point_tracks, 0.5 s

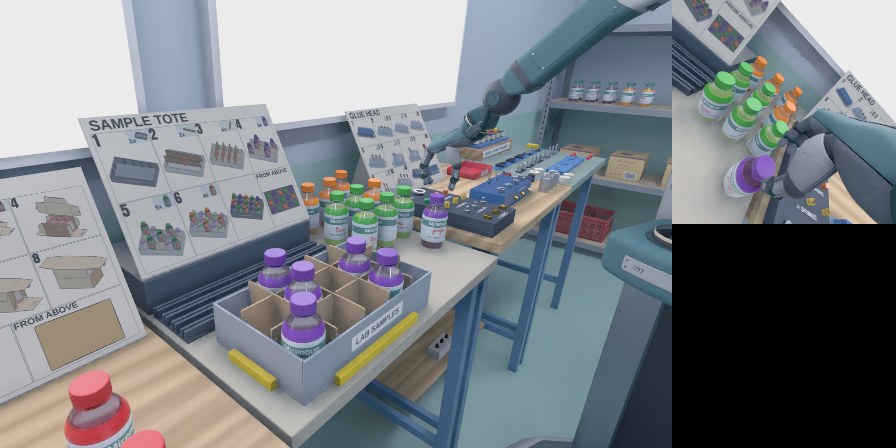R 252 -103 1007, -2 93 37, -70 -28 66, 51, tips 15 14 125, 22 80 125, 4 80 125. Base. Camera 412, 3 -93 -37
0: (444.2, 131.4, 0.962)
1: (451.0, 184.2, 0.984)
2: (426.0, 178.0, 1.030)
3: (0.015, 0.014, 0.125)
4: (0.022, 0.080, 0.125)
5: (0.004, 0.080, 0.125)
base: (0.000, 0.000, 0.000)

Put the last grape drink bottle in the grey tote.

0: (443.5, 137.4, 0.965)
1: (450.3, 189.9, 0.987)
2: (425.4, 183.4, 1.033)
3: (0.015, 0.013, 0.125)
